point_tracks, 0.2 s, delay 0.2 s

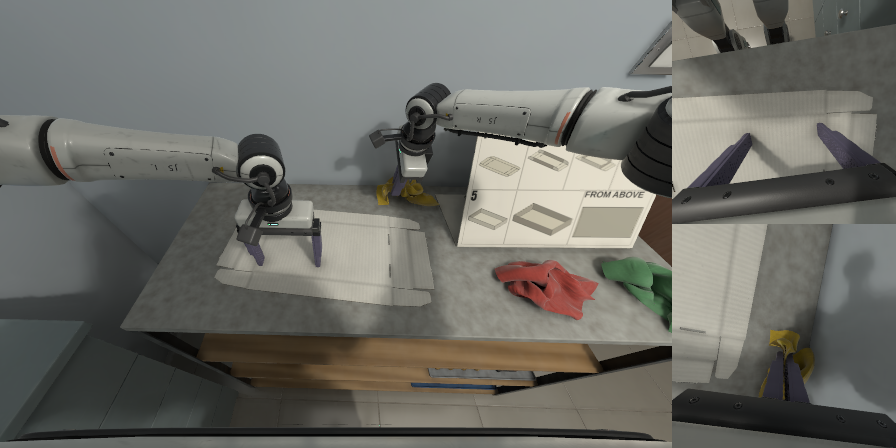R 167 -97 645, 1 44 90, 3 -90 44, 4. L -107 81 524, 0 65 76, -100 -2 2, 120. Base. Head 0 49. Camera 1355, 0 -66 -75
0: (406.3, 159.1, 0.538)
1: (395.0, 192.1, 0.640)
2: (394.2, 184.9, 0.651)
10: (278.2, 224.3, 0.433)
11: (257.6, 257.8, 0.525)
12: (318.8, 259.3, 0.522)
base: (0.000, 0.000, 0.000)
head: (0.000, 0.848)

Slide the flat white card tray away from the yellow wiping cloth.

0: (405.7, 160.6, 0.542)
1: (395.0, 198.4, 0.637)
2: (393.2, 180.4, 0.663)
10: (278.2, 228.0, 0.437)
11: (257.5, 261.2, 0.529)
12: (318.5, 262.5, 0.526)
head: (0.003, 0.847)
